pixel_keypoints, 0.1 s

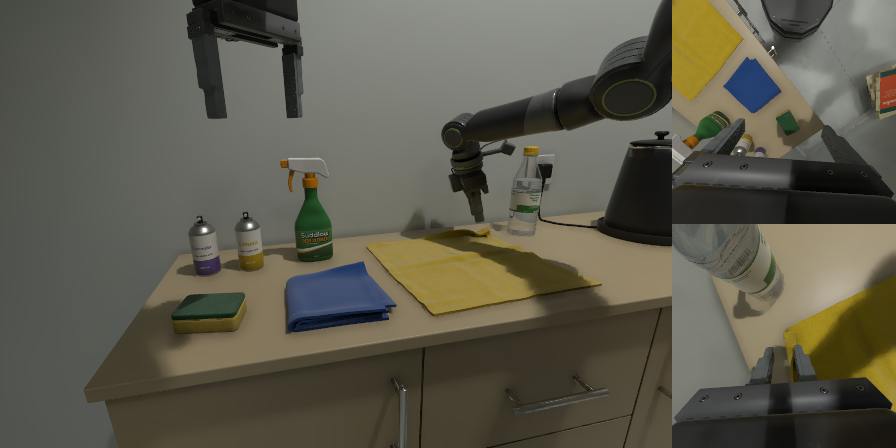R 346 -26 811, 34 85 41, -11 46 -88, 28. L -88 -135 383, 4 96 28, -56 26 -79, 110. Camera 286, -4 -96 -29

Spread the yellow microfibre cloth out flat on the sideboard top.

R628408490635472485640483483 L411148498376323499460327499
